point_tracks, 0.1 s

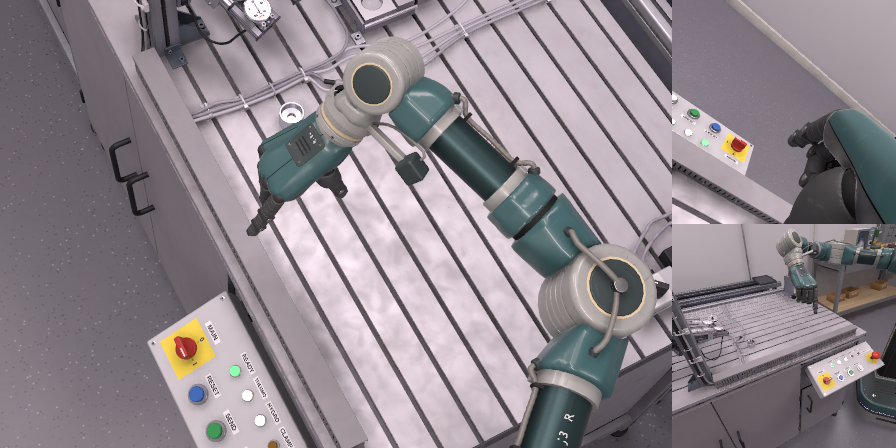R -47 -17 1322, -7 44 89, -88 39 -26, 71, tips 15 -12 123, 15 103 124, 6 44 74, -10 40 66, -21 39 59. Camera 1366, 6 -45 -89
0: (299.1, 158.1, 1.215)
1: (329.2, 193.7, 1.334)
2: (260.8, 223.7, 1.310)
3: (0.015, -0.012, 0.123)
4: (0.015, 0.103, 0.124)
5: (0.006, 0.044, 0.074)
6: (-0.010, 0.040, 0.066)
7: (-0.021, 0.039, 0.059)

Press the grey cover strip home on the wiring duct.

0: (301.3, 157.6, 1.212)
1: (331.5, 193.5, 1.331)
2: (262.8, 223.6, 1.307)
3: (0.016, -0.011, 0.123)
4: (0.015, 0.105, 0.124)
6: (-0.010, 0.040, 0.065)
7: (-0.022, 0.039, 0.059)
